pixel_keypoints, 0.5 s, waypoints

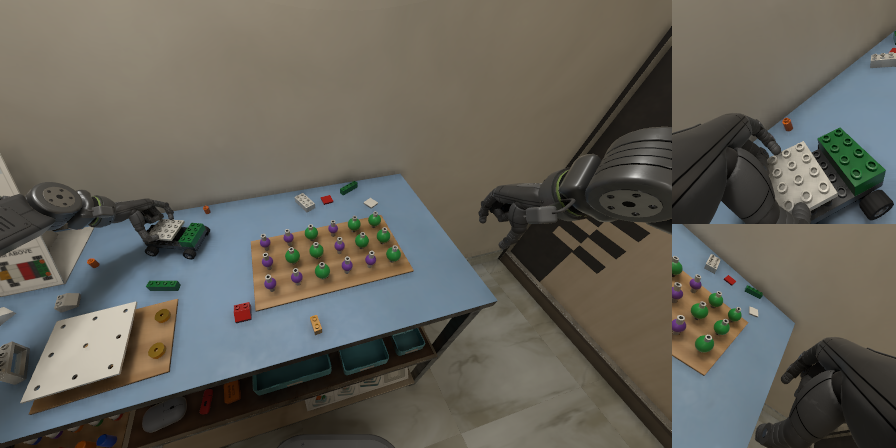R 270 10 441, 1 70 71, -17 -70 69, 30, tips 13 10 105, 12 69 105, 5 36 63, -8 34 55, -18 33 50. L -422 10 635, 40 65 64, -10 73 -68, 37, tips 14 -5 95, 13 -72 96, 5 -37 53, -8 -36 47, -18 -35 43. Base. Head 0 46. Camera 521, 0 -70 -72

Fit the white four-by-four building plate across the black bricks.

R694419500665526496647491504t500500500i500500500m500500500r500500499l500500500 L287457512324524504339495513t500503504i500497503m500500500r500500500l500500500 B500500500
